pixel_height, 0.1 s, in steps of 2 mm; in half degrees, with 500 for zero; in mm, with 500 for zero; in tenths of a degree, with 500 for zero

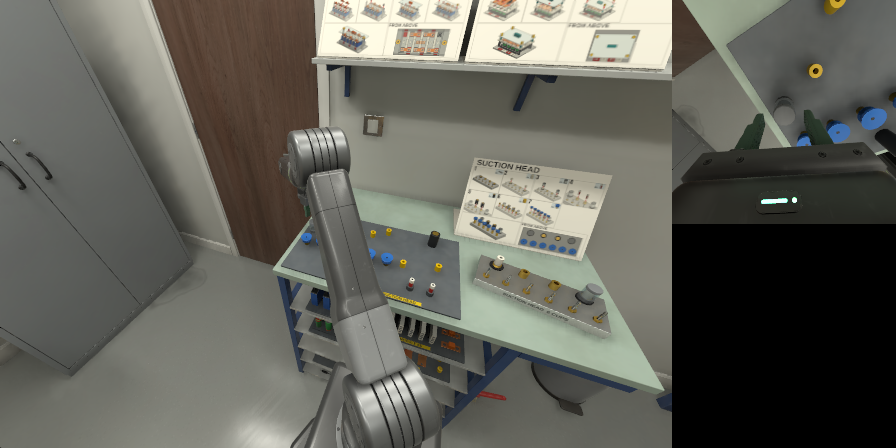R -86 579 762, 0 100 0, 73 0 -68, 56. Base. Camera 1533, 0 63 78, 100 0 0

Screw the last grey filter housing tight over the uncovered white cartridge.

R313220467
